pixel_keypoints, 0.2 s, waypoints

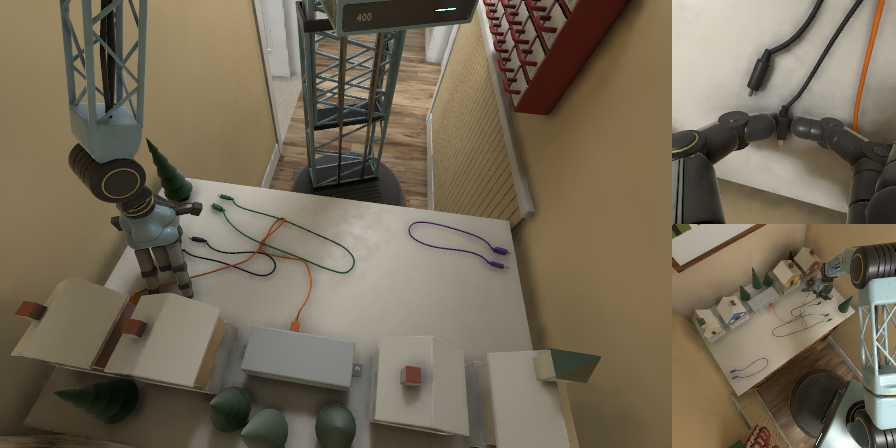R -375 63 739, -3 54 84, 23 82 -52, 14, tips 0 -20 157, 30 121 160, 0 17 159, -30 119 162. Base. Camera 676, 2 -54 -84

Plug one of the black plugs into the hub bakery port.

R317495495341530493340544498t500500500i500503497m500501500r500505495 B500500500
